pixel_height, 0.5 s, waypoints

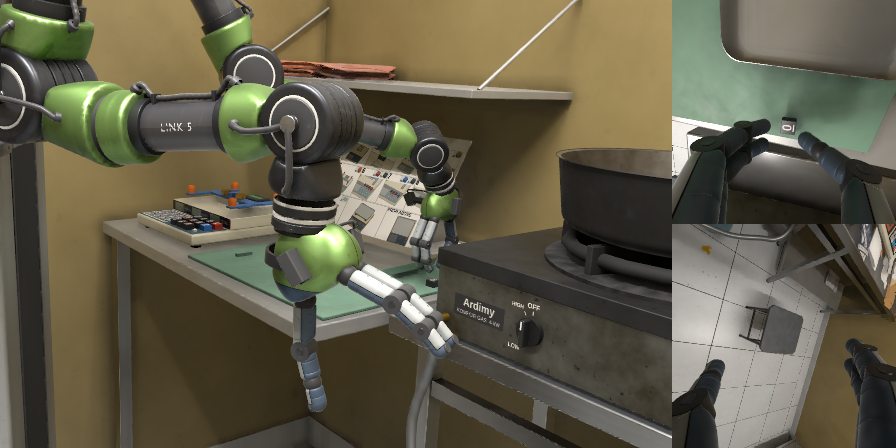R 48 273 626, 53 81 -25, 73 -59 -35, 126, tips 0 -75 146, 12 74 147, -12 74 147. L 207 366 1358, -7 100 -6, 72 9 69, 30, tips 0 24 145, 12 -23 147, -12 -23 147. Base. Camera 423, 1 21 98, 100 -5 0

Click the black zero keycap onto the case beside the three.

R373367150t500500500i500500500m500500500 L433276026500503499500t500500500i500499500m500500500 B500500500
